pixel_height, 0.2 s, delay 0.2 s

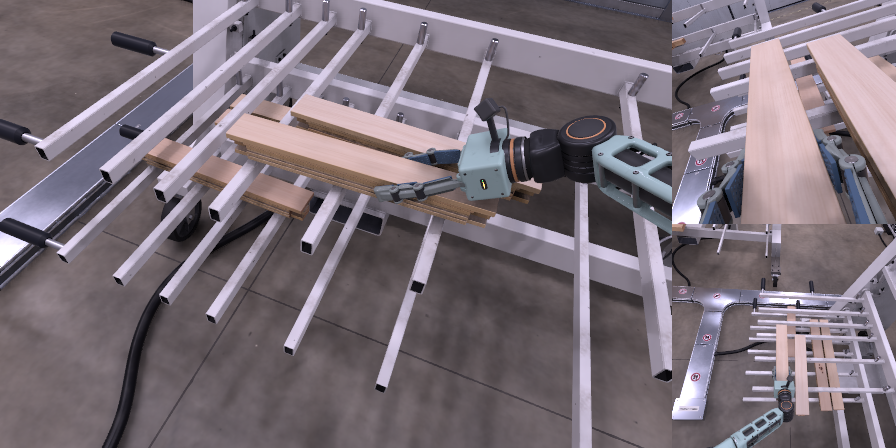R 131 479 529, -80 52 30, 36 2 93, 65. Camera 744, 5 75 66, 100 -7 0

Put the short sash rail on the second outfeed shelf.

R392183252500500498491
